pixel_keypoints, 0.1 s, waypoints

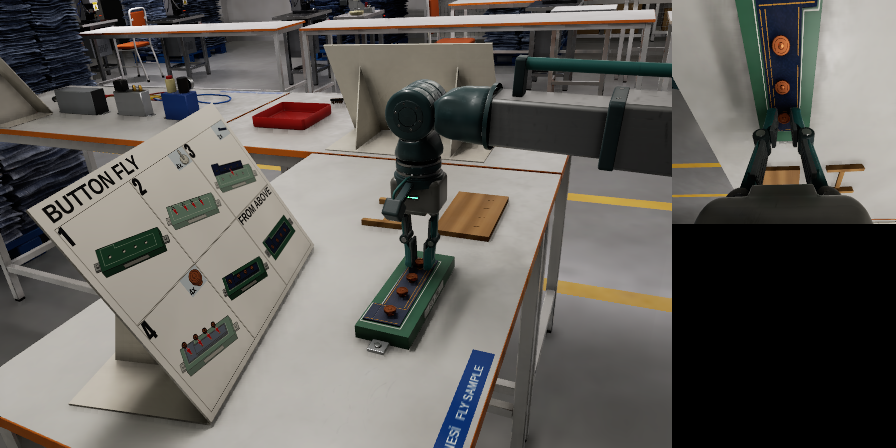R 129 50 841, 8 90 44, -90 -13 43, 15. Base. Camera 468, -8 -90 -44

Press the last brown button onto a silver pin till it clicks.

R581442501598553498569546504 B500500500
